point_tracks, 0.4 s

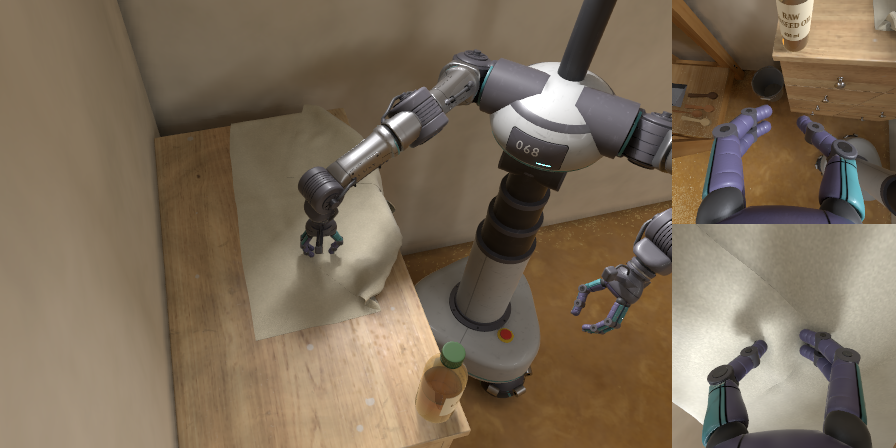R -29 50 1106, -2 62 78, -100 1 -4, 26, tips 0 -20 96, 8 18 97, -8 18 97. L 368 140 851, -57 71 40, -31 -64 70, 21, tips 0 16 96, 8 -15 97, -8 -16 97. Camera 1790, 0 -62 -78
0: (320.2, 208.9, 1.012)
1: (332.1, 248.8, 1.107)
2: (308.1, 249.1, 1.105)
3: (0.000, -0.020, 0.096)
4: (0.008, 0.018, 0.097)
5: (-0.008, 0.018, 0.097)
10: (647.6, 261.9, 0.803)
11: (575.4, 307.4, 0.865)
12: (592.1, 328.1, 0.837)
13: (0.000, 0.016, 0.096)
14: (0.008, -0.015, 0.097)
15: (-0.008, -0.016, 0.097)

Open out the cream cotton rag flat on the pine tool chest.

0: (320.1, 209.5, 1.013)
1: (328.2, 249.3, 1.107)
2: (311.6, 249.5, 1.106)
3: (0.000, -0.012, 0.096)
4: (0.008, 0.011, 0.097)
5: (-0.008, 0.010, 0.097)
10: (647.5, 262.0, 0.803)
11: (575.2, 307.5, 0.866)
12: (591.9, 328.3, 0.837)
13: (0.000, 0.017, 0.096)
